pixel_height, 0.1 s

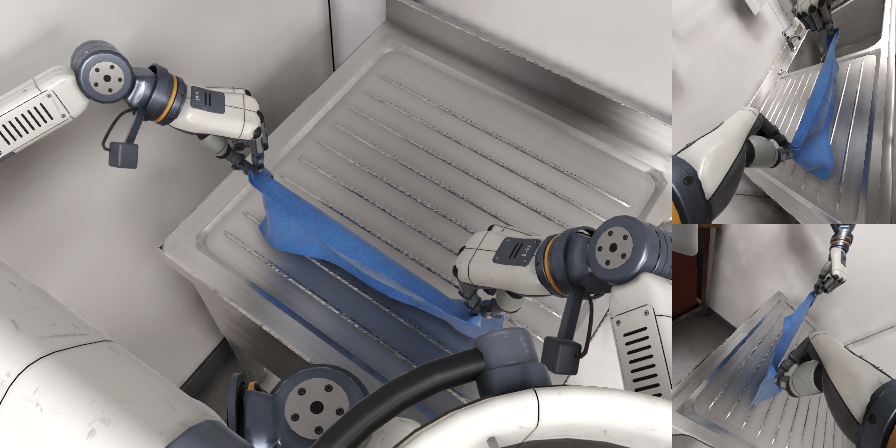R 129 670 285, 0 100 -1, -84 0 54, 0, tips 15 38 125, 17 51 126, 6 45 63, -10 43 56, -22 42 50. L -145 670 489, 15 99 1, -98 15 -10, 0, tips 14 -41 125, 16 -54 126, 6 -45 62, -10 -43 56, -22 -42 51. Camera 846, -4 86 51, 100 5 0

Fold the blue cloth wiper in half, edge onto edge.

R489296144501503499501t501513495i502485494m500500500r500500500l501499501 L269164144501491496501t502484494i502517493m500500500r500500500l500500500
